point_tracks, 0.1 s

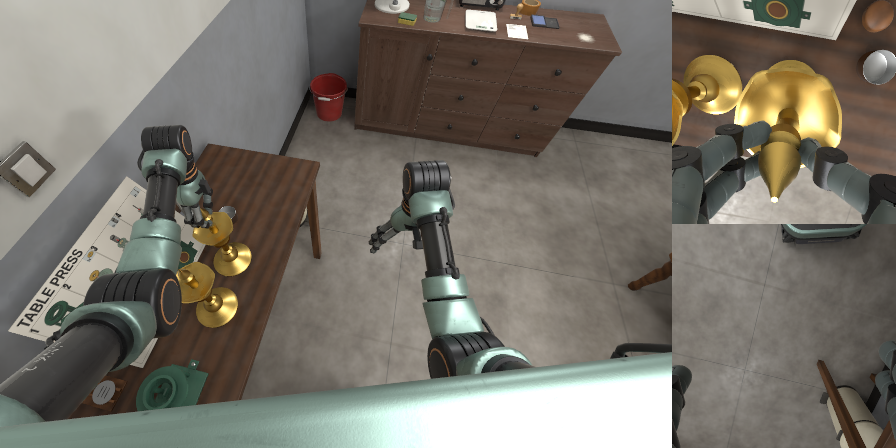R 164 45 772, 0 54 84, -100 8 -5, 126, tips 0 -75 146, 12 74 147, -12 74 147. L -331 -20 796, -3 57 82, 11 -81 57, 16, tips 0 17 145, 12 -17 147, -12 -15 146. Base. Camera 1693, 0 -54 -84
0: (411.6, 213.8, 0.671)
1: (430.5, 238.6, 0.776)
2: (372.3, 243.7, 0.768)
3: (0.000, -0.075, 0.146)
4: (0.012, 0.074, 0.147)
5: (-0.012, 0.074, 0.147)
10: (188.2, 183.2, 0.697)
11: (207.4, 209.5, 0.806)
12: (202.5, 220.8, 0.785)
13: (0.000, 0.017, 0.145)
14: (0.012, -0.017, 0.147)
15: (-0.012, -0.015, 0.146)
base: (0.000, 0.000, 0.000)

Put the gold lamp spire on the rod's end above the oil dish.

0: (411.5, 213.8, 0.670)
1: (430.4, 238.6, 0.775)
2: (372.3, 243.7, 0.768)
10: (188.4, 183.7, 0.700)
11: (206.6, 212.1, 0.804)
12: (203.7, 218.8, 0.792)
13: (0.000, -0.008, 0.132)
14: (0.012, 0.004, 0.138)
15: (-0.012, 0.002, 0.138)
